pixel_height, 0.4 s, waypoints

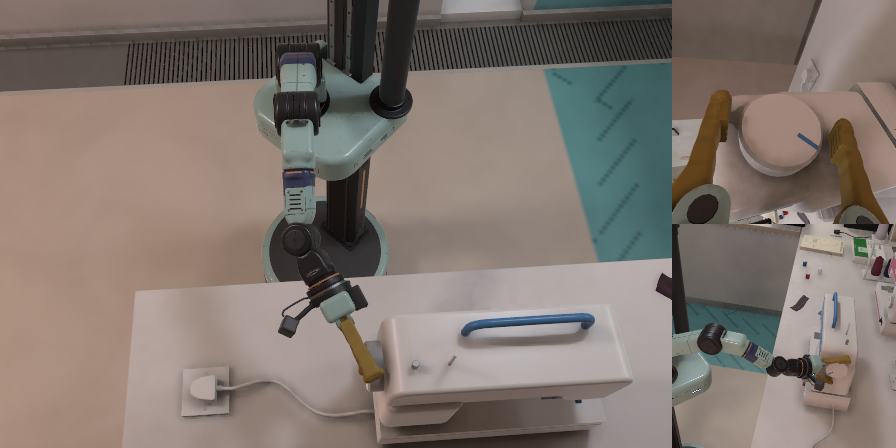R 55 931 228, 47 29 -83, -2 95 32, 100. Camera 1164, 0 89 45, 100 0 0

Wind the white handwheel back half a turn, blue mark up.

R368368235446500496500
